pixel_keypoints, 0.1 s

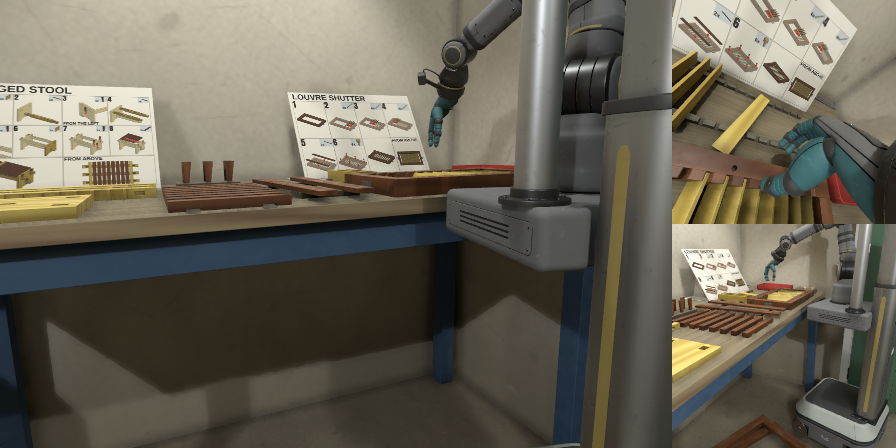R 250 -210 1116, -12 99 6, 5 -6 100, 45, tips 12 11 105, 17 69 105, 3 68 105. Base. Camera 893, -2 -99 -17

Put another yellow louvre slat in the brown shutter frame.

R595304509596373509586377514t500500500i500500500m500500500
